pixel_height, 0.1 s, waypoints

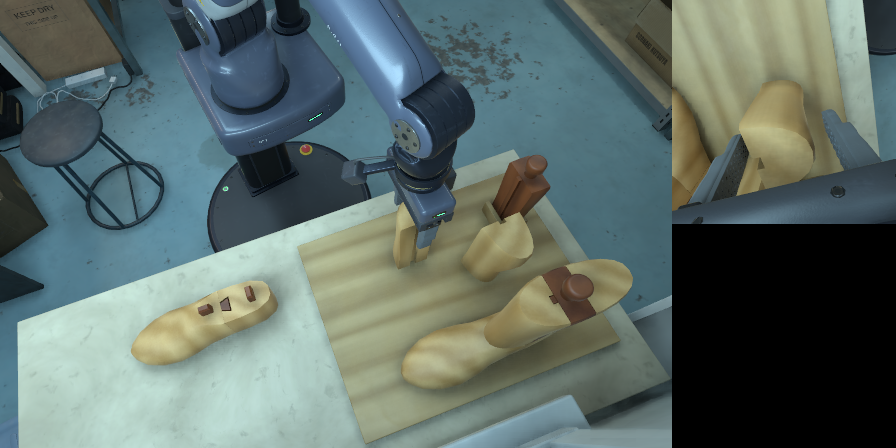R 78 574 285, 1 100 -3, -35 3 94, 70. Base. Camera 708, -6 90 44, 100 7 0

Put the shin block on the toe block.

R411220128500499499500 B500500500
